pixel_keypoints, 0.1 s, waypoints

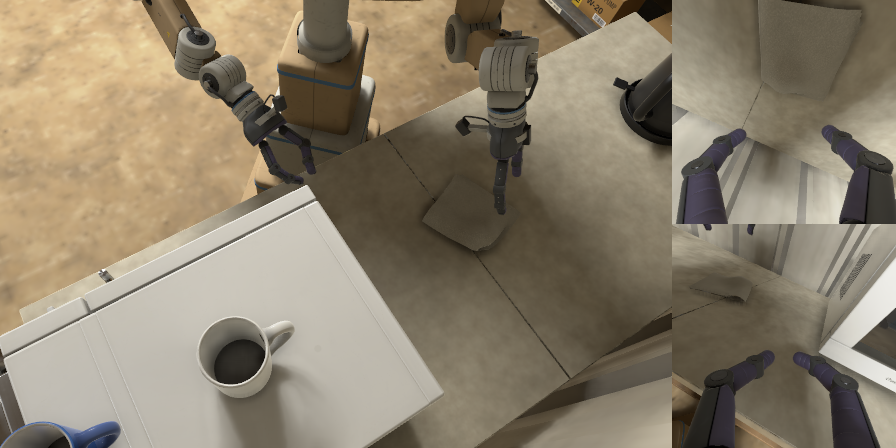R -63 -98 1017, 64 76 12, -57 57 -59, 21, tips 0 -19 146, 0 18 146. L 313 -65 948, 24 72 65, 45 -68 58, 88, tips 0 52 146, 0 -52 146. Camera 1837, 5 -44 -90

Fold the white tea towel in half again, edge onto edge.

R426351500474414502459432498t500500500i500501500 L667366513674426506662471519t500491500i500512500
